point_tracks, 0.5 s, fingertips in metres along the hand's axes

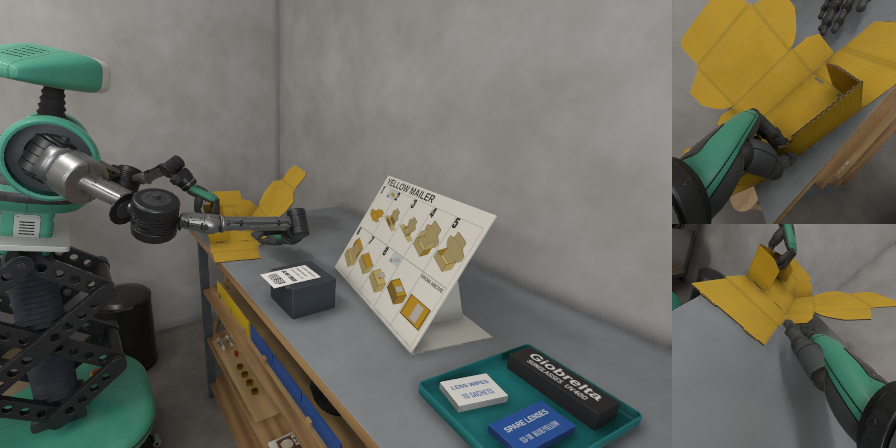R -170 112 1151, -9 85 53, -41 -51 76, 29, tips 55 104 74, 26 141 100, 5 154 101, -17 142 101, -40 123 85. L -451 -7 1356, -3 96 29, -97 4 -25, 0, tips 20 -35 123, 20 -46 124, 5 -46 122, -12 -45 120, -27 -49 109. Base. Camera 1224, 4 -96 -29
0: (278.9, 226.6, 1.088)
1: (281.0, 265.0, 1.133)
2: (276.1, 255.5, 1.170)
3 thumb: (0.055, 0.104, 0.074)
4 index: (0.026, 0.141, 0.100)
5 middle: (0.005, 0.154, 0.101)
6 ring: (-0.017, 0.142, 0.101)
7 little: (-0.040, 0.123, 0.085)
10: (205.5, 187.7, 1.321)
11: (204.7, 221.1, 1.354)
12: (210.7, 220.9, 1.359)
13 thumb: (0.020, -0.035, 0.123)
14 index: (0.020, -0.046, 0.124)
15 middle: (0.005, -0.046, 0.122)
16 ring: (-0.012, -0.045, 0.120)
17 little: (-0.027, -0.049, 0.109)
base: (0.000, 0.000, 0.000)

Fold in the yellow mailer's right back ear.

0: (282.7, 224.4, 1.132)
1: (285.4, 261.5, 1.176)
2: (280.6, 252.6, 1.213)
3 thumb: (0.056, 0.104, 0.074)
4 index: (0.027, 0.144, 0.096)
6 ring: (-0.018, 0.145, 0.098)
10: (205.9, 190.1, 1.325)
11: (204.9, 223.3, 1.358)
12: (210.8, 223.1, 1.363)
13 thumb: (0.021, -0.070, 0.105)
14 index: (0.019, -0.029, 0.115)
15 middle: (0.005, -0.042, 0.120)
16 ring: (-0.011, -0.043, 0.119)
